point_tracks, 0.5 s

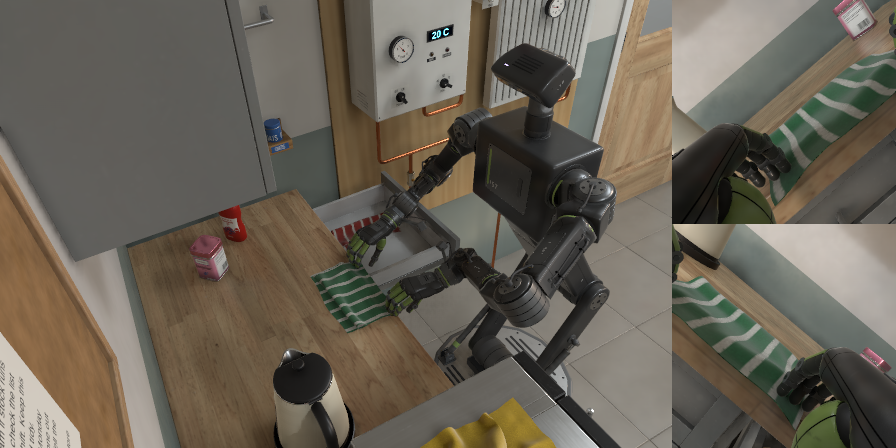R 87 119 1592, -31 90 32, -72 0 -69, 50, tips 14 15 125, 21 80 126, 4 80 125, -13 79 122, -27 82 109. L 175 229 1442, -39 79 47, 89 18 43, 50, tips 15 -14 124, 21 -79 125, 4 -80 125, -13 -80 121, -28 -81 109. Base. Camera 2002, -9 -78 -62
0: (376.7, 227.0, 1.554)
1: (371.3, 261.7, 1.616)
2: (355.5, 262.8, 1.568)
3: (0.014, 0.015, 0.125)
4: (0.021, 0.080, 0.126)
5: (0.004, 0.080, 0.125)
6: (-0.013, 0.079, 0.122)
7: (-0.027, 0.082, 0.109)
10: (419.1, 273.6, 1.385)
11: (409.2, 307.5, 1.457)
12: (387.9, 304.5, 1.427)
13: (0.015, -0.014, 0.124)
14: (0.021, -0.079, 0.125)
15: (0.004, -0.080, 0.125)
16: (-0.013, -0.080, 0.121)
17: (-0.028, -0.081, 0.109)
base: (0.000, 0.000, 0.000)

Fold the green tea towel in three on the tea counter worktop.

0: (379.0, 227.3, 1.560)
1: (372.4, 262.4, 1.619)
2: (357.4, 262.7, 1.572)
3: (0.015, 0.015, 0.125)
4: (0.021, 0.079, 0.125)
5: (0.004, 0.077, 0.125)
6: (-0.013, 0.080, 0.122)
7: (-0.028, 0.082, 0.109)
10: (422.4, 274.0, 1.391)
11: (410.6, 307.8, 1.461)
12: (390.3, 304.2, 1.430)
15: (0.004, -0.076, 0.125)
17: (-0.027, -0.082, 0.109)
